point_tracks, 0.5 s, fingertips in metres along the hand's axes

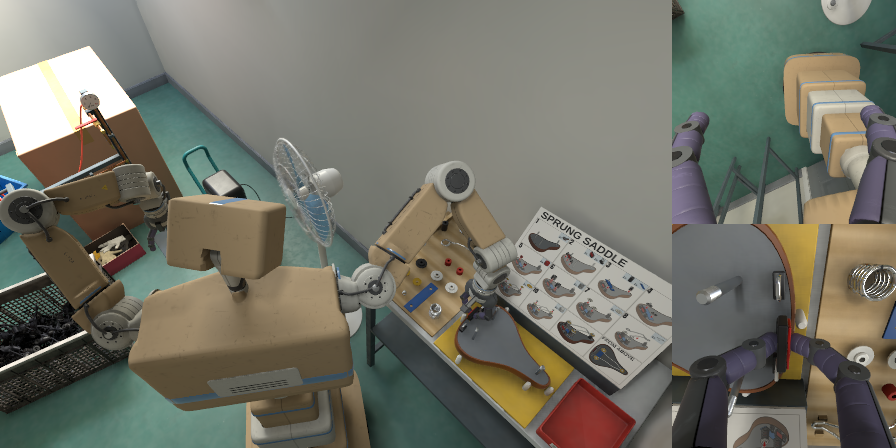R 401 259 1179, 7 63 77, -64 -56 52, 5, tips 0 -11 145, 0 10 146. L -463 58 1178, 6 63 77, 99 -14 3, 126, tips 0 75 146, 0 -74 147. Base. Camera 1203, -7 -63 -77
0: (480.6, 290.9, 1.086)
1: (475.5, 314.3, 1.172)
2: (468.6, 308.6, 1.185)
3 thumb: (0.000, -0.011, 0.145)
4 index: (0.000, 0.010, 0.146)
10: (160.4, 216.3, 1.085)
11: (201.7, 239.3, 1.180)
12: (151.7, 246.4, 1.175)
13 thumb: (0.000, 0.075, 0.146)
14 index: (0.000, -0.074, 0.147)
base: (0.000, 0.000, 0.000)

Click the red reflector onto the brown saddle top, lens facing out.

0: (479.8, 292.7, 1.094)
1: (474.1, 315.3, 1.181)
2: (468.5, 310.7, 1.191)
3 thumb: (0.000, 0.003, 0.138)
4 index: (0.000, -0.012, 0.135)
10: (160.3, 216.4, 1.085)
11: (201.7, 239.3, 1.180)
12: (151.6, 246.4, 1.175)
